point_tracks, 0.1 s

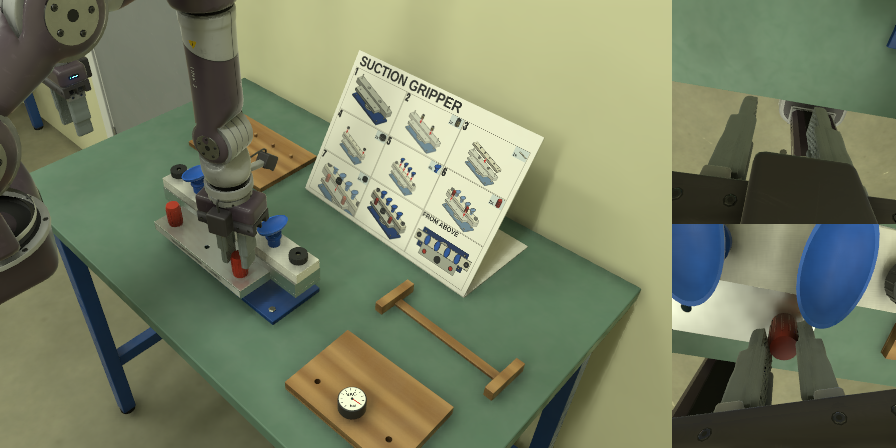R -154 49 1027, 0 76 65, 92 26 -29, 24. L -467 -184 1169, 0 76 65, 71 46 -53, 44. Base. Camera 838, 0 -76 -65
0: (229.6, 194.2, 0.949)
1: (225.3, 250.3, 1.033)
2: (249.7, 257.8, 1.021)
10: (56.6, 59.2, 1.091)
11: (84.3, 127.6, 1.152)
12: (66.4, 114.1, 1.186)
base: (0.000, 0.000, 0.000)

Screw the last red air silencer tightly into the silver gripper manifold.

0: (229.4, 193.8, 0.949)
1: (221.0, 248.5, 1.036)
2: (253.9, 258.4, 1.019)
10: (56.5, 59.2, 1.091)
11: (84.3, 127.5, 1.152)
12: (66.3, 114.0, 1.187)
